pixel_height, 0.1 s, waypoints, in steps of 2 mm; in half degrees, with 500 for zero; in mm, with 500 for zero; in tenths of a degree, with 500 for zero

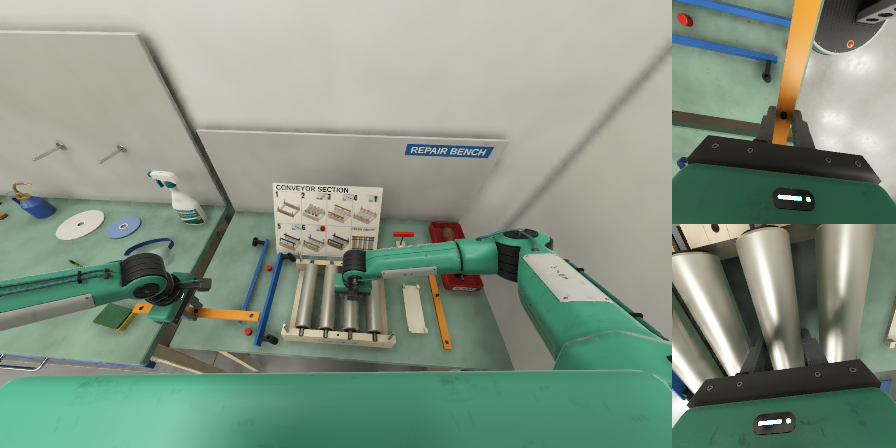R 53 742 309, 0 100 0, 100 0 -7, 49. L -386 621 217, 1 100 1, -6 1 -100, 24. Base. Camera 1674, 0 76 65, 100 0 0

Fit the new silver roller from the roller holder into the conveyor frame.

R350296463499500500490 L194310527500499499477 B500500500
